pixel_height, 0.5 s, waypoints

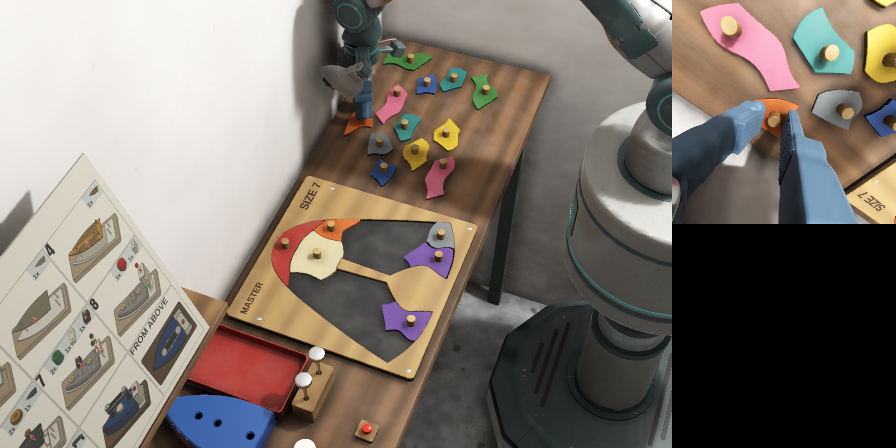R -6 1301 1326, 0 100 -5, 4 -5 -100, 22. Camera 1336, -4 78 63, 100 5 0

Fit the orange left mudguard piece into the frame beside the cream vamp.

R362116018
